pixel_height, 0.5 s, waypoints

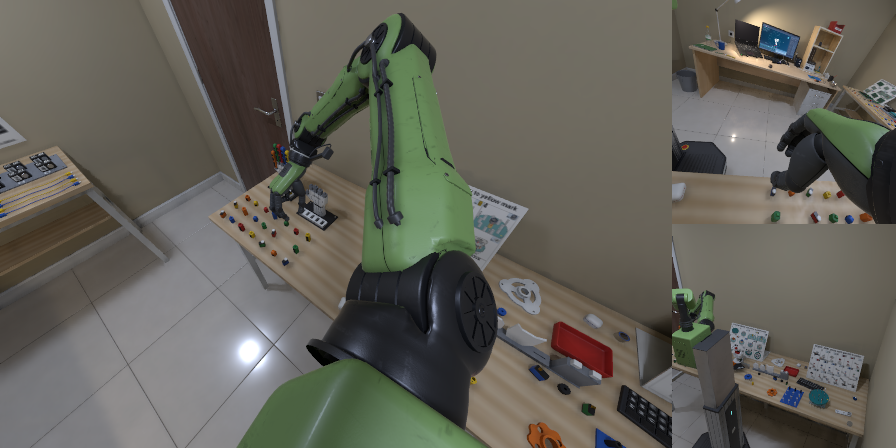R -123 470 436, 11 96 -25, -84 -4 -54, 31, tips 15 24 124, 24 70 126, 6 70 125, -10 40 66. Base. Head -58 50. Camera 755, 0 77 64, 100 0 0

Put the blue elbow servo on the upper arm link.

R292212284500500500501t500500500i500500500m500500500r500500500 B400504457
